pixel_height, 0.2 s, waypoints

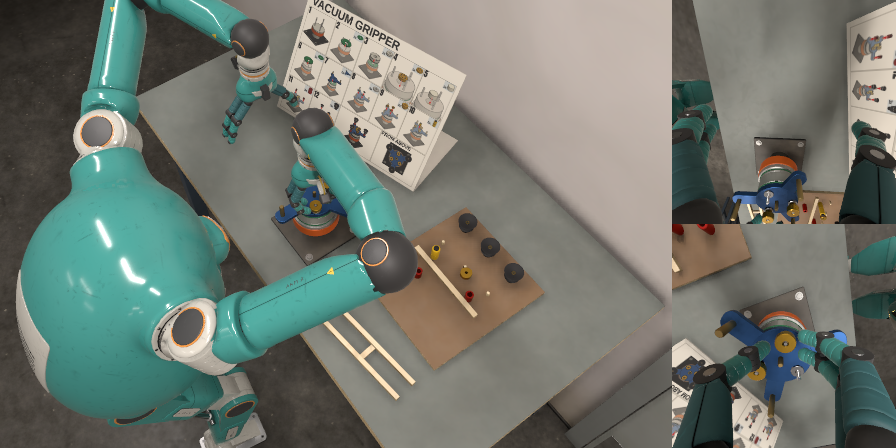R -45 1127 721, 0 100 0, -94 0 -33, 30, tips 0 -24 145, 12 23 147, -12 23 146. L -168 1120 931, -1 100 0, 82 1 57, 126, tips 0 84 140, 12 -83 141, -12 -83 141. Base. Camera 1284, 0 86 51, 100 0 0

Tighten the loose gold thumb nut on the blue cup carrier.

R315200157500459500501t500500500i500500500m500500500 L261118164500500500500t500501500i500501500m500500500 B500500500
